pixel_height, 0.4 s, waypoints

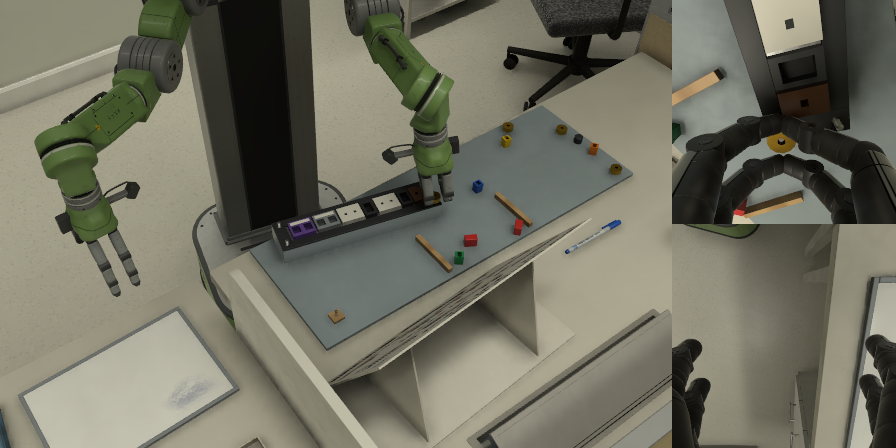R -421 1037 868, 0 100 0, 60 0 -80, 126, tips 18 -74 147, 18 74 147, -18 74 147, -18 -74 147. L 175 1065 1042, 14 99 2, -11 0 99, 0, tips 18 4 141, 18 -7 144, -18 -4 142, -18 4 142. Base. Camera 1129, -1 74 67, 100 2 0

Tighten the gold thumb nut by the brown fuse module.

R105257092500500501500i500500500m500500500r500500500 L442191070499499499501t501505502i500503498m500501500r500500500 B500500500
